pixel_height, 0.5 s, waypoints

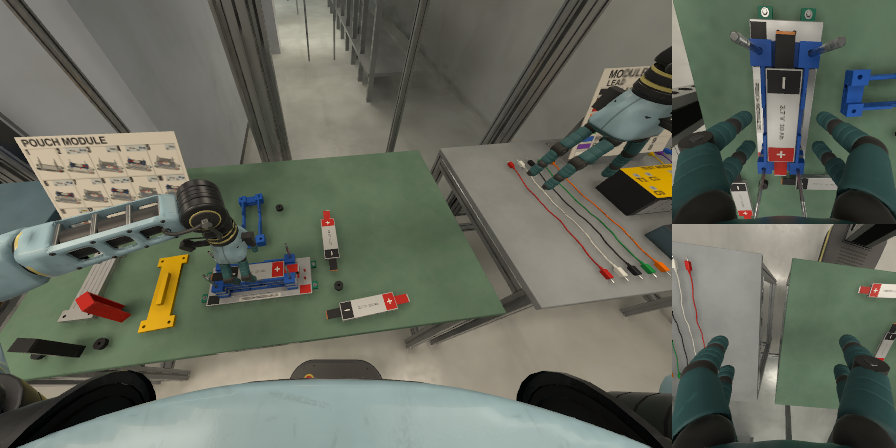R 440 281 322, 0 100 0, -97 0 -25, 112, tips 19 -66 131, 19 66 131, -19 66 131, -19 -66 131. L -222 505 240, 0 100 0, -15 0 99, 66, tips 19 41 131, 19 -41 131, -19 -41 131, -19 41 131. Base. Head 0 54. Camera 621, 0 81 58, 100 0 0

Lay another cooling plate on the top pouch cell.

R572169340500500500500t500500500i500500500m500500500r500500500 L208254171500475501503t500501500i500498500m500498500r500502500 B500500500
